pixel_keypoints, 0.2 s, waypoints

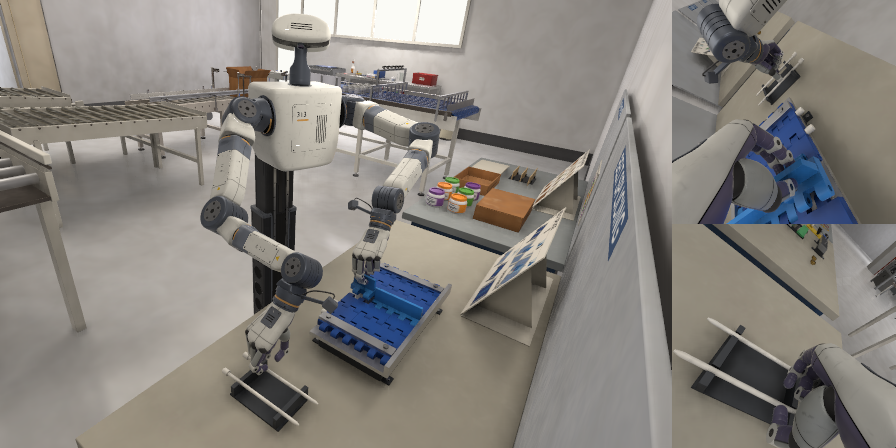R -145 313 836, -8 89 44, -64 30 -71, 12, tips 18 28 106, 18 66 108, 6 43 75, -10 40 67, -22 39 60. L 78 145 1031, 3 93 37, 55 -32 77, 5, tips 15 -36 124, 24 -56 126, 6 -57 125, -10 -42 56, -22 -42 51. Base. Camera 709, 8 -89 -44

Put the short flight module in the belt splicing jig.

R434647500440703503427717497t500500501i500500500m500500500r500500500l500500500 L528520502530578498527582504t502486496i498507497m500505498r500500500l500500500 B500500500
